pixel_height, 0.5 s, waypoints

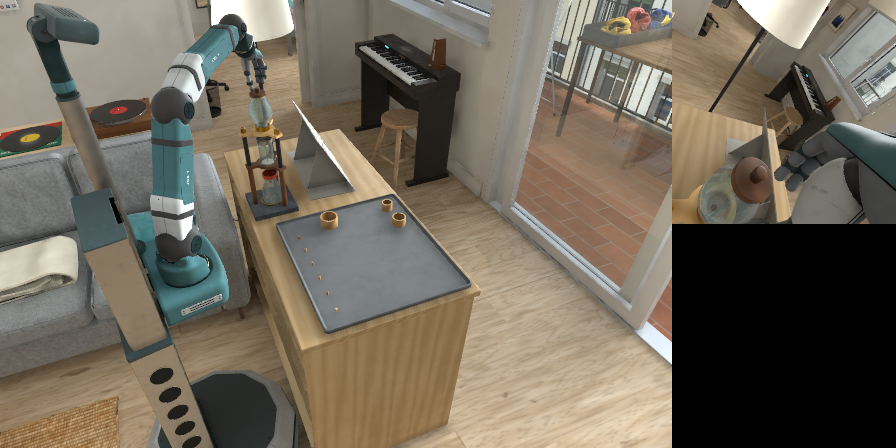R -286 573 1502, 0 100 2, 30 -2 95, 45, tips 15 17 124, 21 77 126, 4 77 125. Base. Camera 1094, -2 62 79, 100 4 0

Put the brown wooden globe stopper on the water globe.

R256090523502508499531t500485500i500514500m500514500 B500500500
